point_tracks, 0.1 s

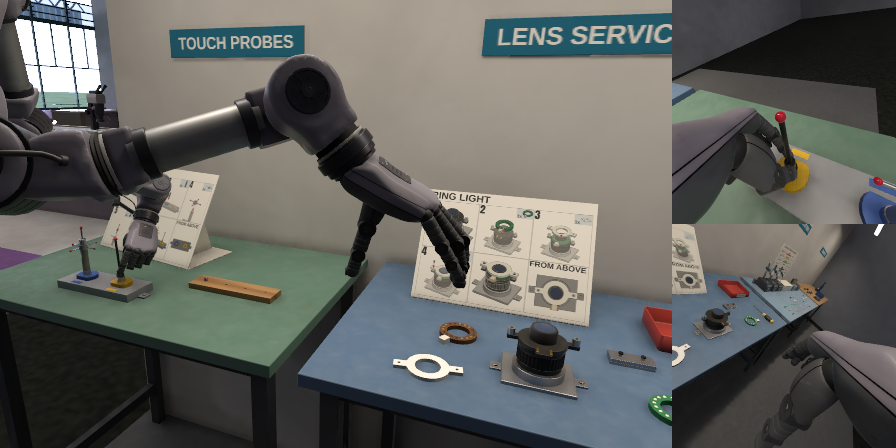R 78 51 533, 4 95 32, 99 0 -11, 96, tips 15 -12 123, 26 105 124, 5 106 125, -16 106 122, -40 102 103. L -556 122 1191, -43 88 18, -40 -37 84, 2, tips 16 -34 124, 21 -58 125, 5 -45 63, -12 -43 56, -28 -41 51. Base. Camera 1399, 2 -96 -28
0: (403.2, 165.0, 0.495)
1: (352.4, 266.2, 0.539)
2: (452.9, 266.9, 0.527)
3: (0.015, -0.012, 0.123)
4: (0.026, 0.105, 0.124)
5: (0.005, 0.106, 0.125)
6: (-0.016, 0.106, 0.122)
7: (-0.040, 0.102, 0.103)
10: (138.0, 229.3, 1.170)
11: (121.5, 268.0, 1.200)
12: (121.6, 271.9, 1.182)
13: (0.016, -0.034, 0.124)
14: (0.021, -0.058, 0.125)
15: (0.005, -0.045, 0.063)
16: (-0.012, -0.043, 0.056)
17: (-0.028, -0.041, 0.051)
base: (0.000, 0.000, 0.000)

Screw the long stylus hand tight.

0: (403.0, 165.1, 0.495)
1: (352.1, 266.3, 0.539)
2: (452.6, 267.1, 0.527)
10: (137.9, 229.3, 1.169)
11: (121.5, 268.0, 1.200)
12: (121.5, 271.9, 1.181)
13: (0.016, -0.033, 0.124)
14: (0.021, -0.059, 0.125)
